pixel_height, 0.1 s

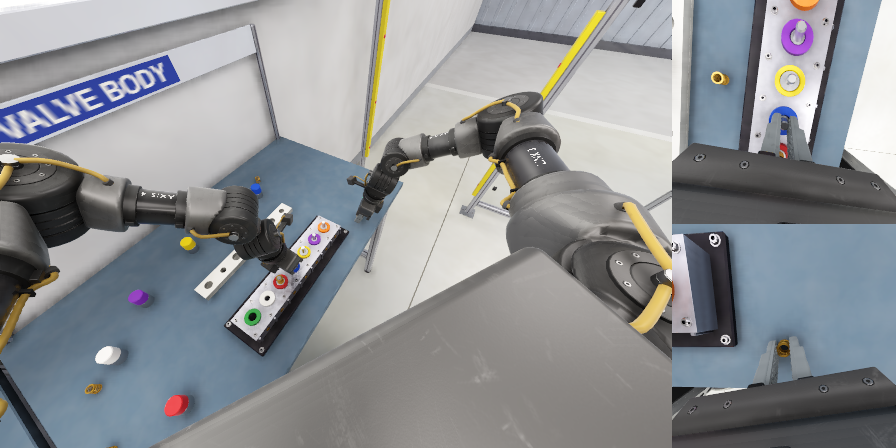R 84 640 512, -26 96 9, 34 0 94, 16. L -129 586 298, 16 96 23, 82 0 -57, 10. Base. Camera 658, 0 80 60, 100 0 0

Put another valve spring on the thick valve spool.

R358216018500500500484 L290262072500500500516 B500500500
